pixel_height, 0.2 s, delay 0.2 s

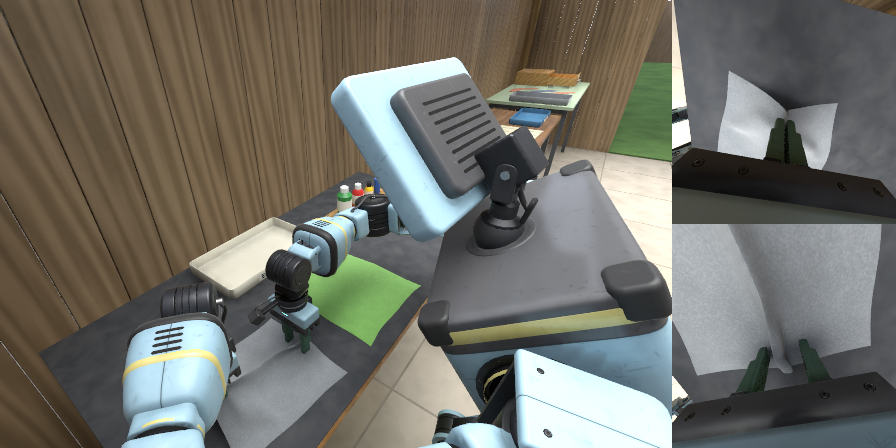R -107 633 540, 0 100 -1, -78 1 63, 42. L -228 572 377, 0 100 0, -78 0 62, 3. Base. Camera 646, -1 51 86, 100 3 0

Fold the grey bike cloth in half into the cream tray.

R296343007499500499484 L218391074500500500501 B500500500
